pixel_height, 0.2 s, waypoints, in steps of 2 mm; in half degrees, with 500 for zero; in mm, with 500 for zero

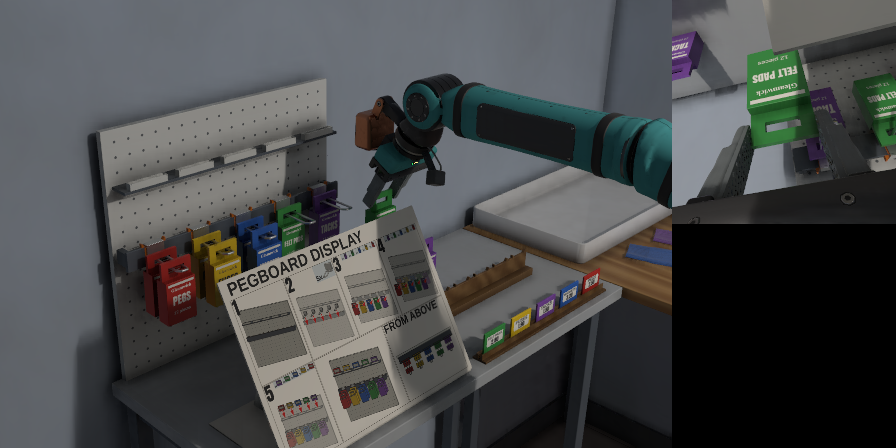R 84 594 1504, -35 86 36, -72 0 -70, 53. Camera 1672, 0 40 92, 100 0 0

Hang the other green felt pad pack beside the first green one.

R341182564500501499492
